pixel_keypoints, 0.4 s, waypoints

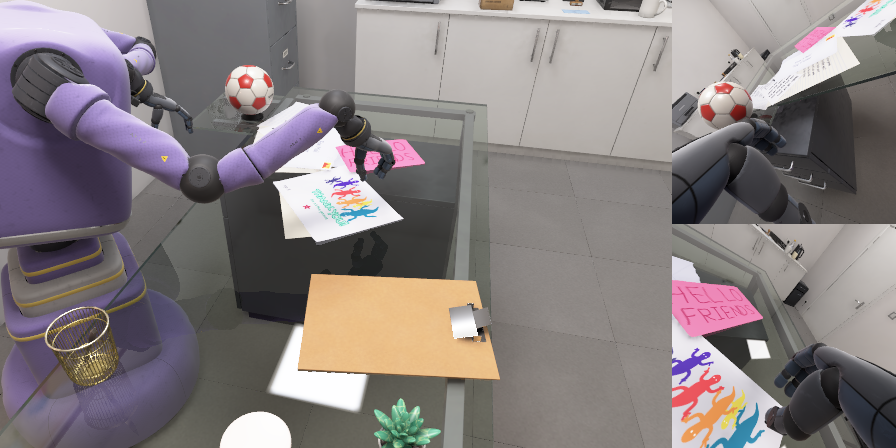R 80 -113 1113, -2 82 58, 90 -24 37, 24, tips 17 21 106, 26 60 106, 7 60 106. L -460 -259 1388, -3 82 58, -85 28 -44, 83, tips 17 11 104, 26 -92 107, 7 -92 107. Camera 656, 0 -81 -59

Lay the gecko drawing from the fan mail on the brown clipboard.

R537367514525441514542435514t500499500i500500500m500500500 L334318519321383517357373517
